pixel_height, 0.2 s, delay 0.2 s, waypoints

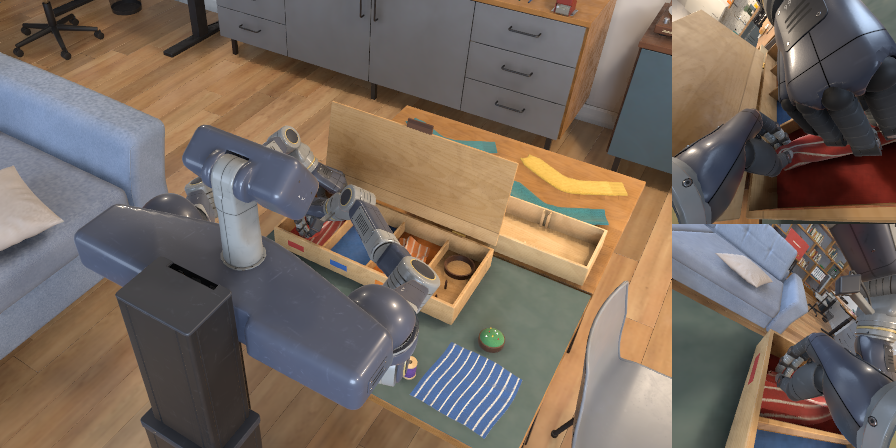R -79 1162 1286, -18 98 11, -72 -21 66, 0, tips 16 42 122, 21 55 125, 4 56 125, -13 52 122, -28 54 109. L -6 1163 1390, 14 99 7, -94 11 32, 0, tips 16 -42 122, 21 -56 125, 4 -56 124, -12 -52 122, -27 -55 110. Base. Camera 1207, 0 66 75, 100 0 0

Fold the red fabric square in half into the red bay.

R300235027500500500500t501505498i499497499m500499500r500501500l500502500 L328209028501500501500t500495498i500504499m500501500r500499500l500500500 B500500500
